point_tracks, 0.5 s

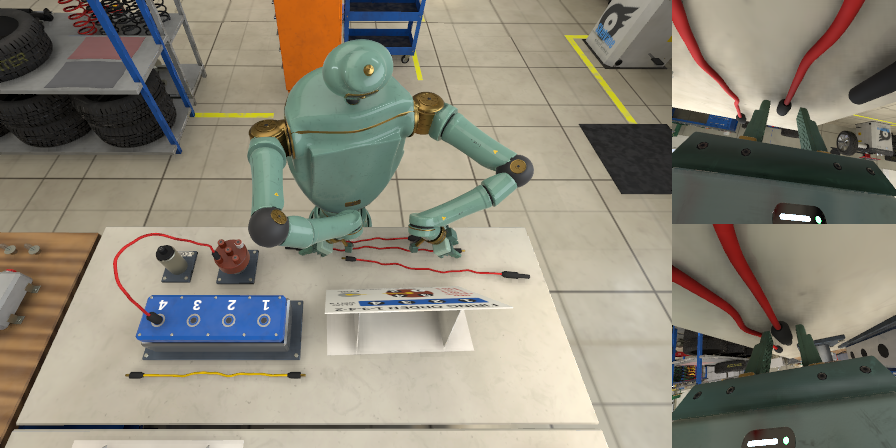R -109 77 1062, -71 36 60, -3 84 -54, 33. L 401 83 1059, 70 39 59, 1 -84 54, 38. Base. Camera 957, 1 -54 -84
0: (327.5, 233.6, 0.990)
1: (303.2, 239.0, 1.076)
2: (301.9, 252.8, 1.047)
10: (436.3, 234.6, 0.988)
11: (452.9, 240.2, 1.075)
12: (456.3, 255.6, 1.044)
base: (0.000, 0.000, 0.000)

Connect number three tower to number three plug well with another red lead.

0: (327.4, 233.6, 0.990)
1: (302.8, 243.3, 1.067)
2: (302.3, 248.5, 1.056)
10: (436.3, 234.8, 0.989)
11: (454.0, 245.4, 1.065)
12: (455.2, 250.7, 1.055)
base: (0.000, 0.000, 0.001)
